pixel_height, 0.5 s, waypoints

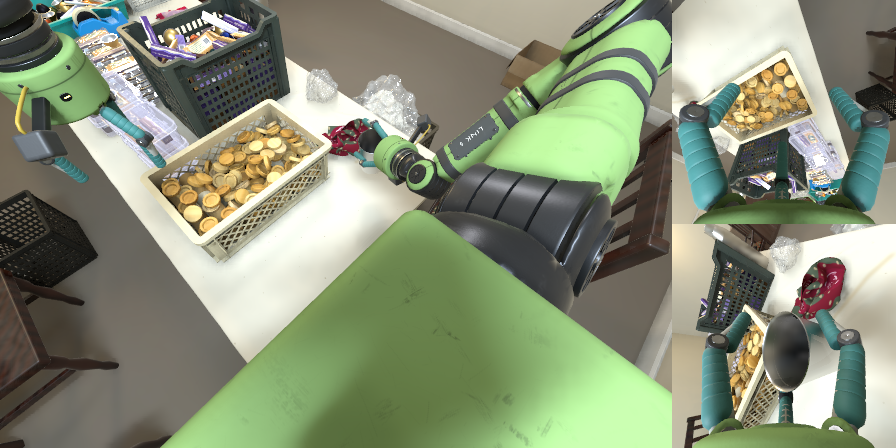R 82 502 515, -40 37 84, 89 37 25, 80. L -299 300 274, 0 100 0, -71 0 -70, 102. Camera 681, 0 88 48, 100 0 0

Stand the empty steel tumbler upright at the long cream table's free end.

R371164090490506507490 L125156381
